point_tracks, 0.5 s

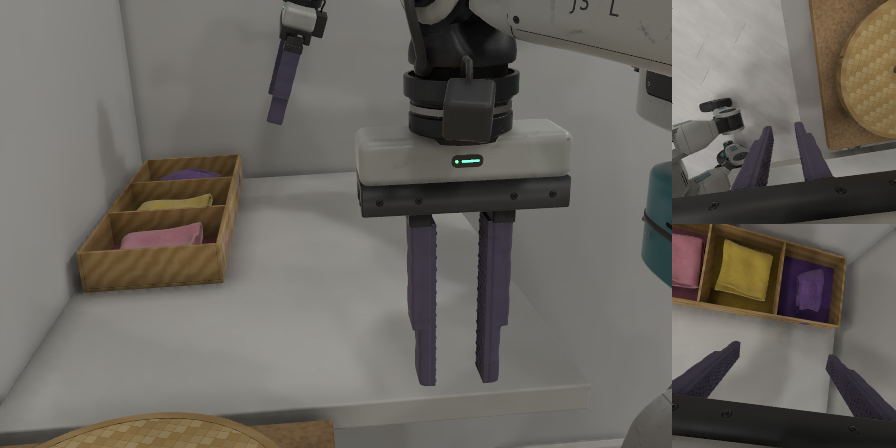R -99 -203 1162, -27 85 45, -6 -49 87, 125. L 85 97 496, 4 94 34, -100 5 -2, 32. Base. Camera 373, -5 -94 -34
0: (292.9, 29.7, 1.108)
1: (275.0, 115.9, 1.099)
2: (275.8, 86.6, 1.225)
10: (457.8, 197.9, 0.455)
11: (418.8, 362.2, 0.495)
12: (491.8, 358.1, 0.496)
base: (0.000, 0.000, 0.000)

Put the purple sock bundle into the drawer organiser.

done
